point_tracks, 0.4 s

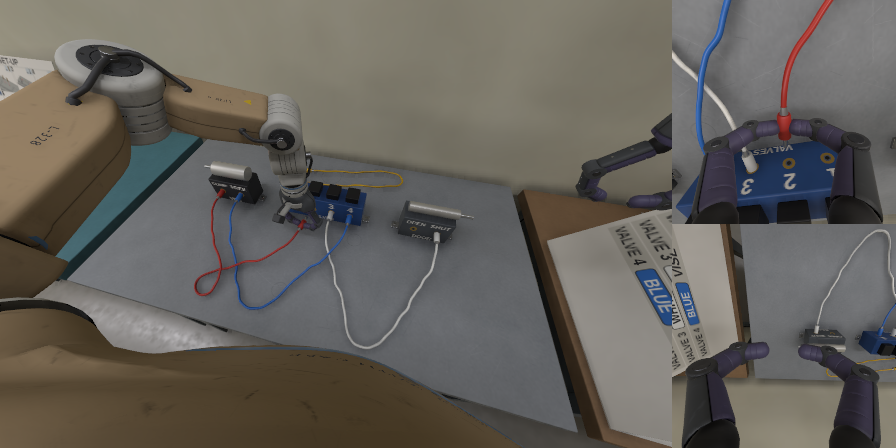R 378 -29 309, 0 57 82, -97 -20 15, 30, tips 0 -24 130, 0 23 130. L -93 7 629, 0 59 81, -92 -32 23, 7, tips 0 13 129, 0 -11 129. Base. Head 14 54. Camera 564, 0 -58 -81
0: (736.9, 119.1, 0.211)
1: (630.4, 205.6, 0.305)
2: (588.8, 198.7, 0.312)
3: (0.000, -0.024, 0.130)
4: (0.000, 0.023, 0.130)
10: (295.8, 196.2, 0.532)
11: (297.5, 224.0, 0.632)
12: (306.2, 227.1, 0.626)
13: (0.000, 0.013, 0.129)
14: (0.000, -0.011, 0.129)
base: (0.000, 0.000, 0.000)
head: (0.251, 0.944)

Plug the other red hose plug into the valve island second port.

0: (736.8, 119.3, 0.211)
1: (630.5, 205.8, 0.305)
2: (588.8, 198.9, 0.313)
10: (303.0, 195.3, 0.556)
11: (304.6, 222.7, 0.655)
12: (311.1, 224.1, 0.652)
13: (0.000, -0.003, 0.118)
14: (0.000, 0.013, 0.112)
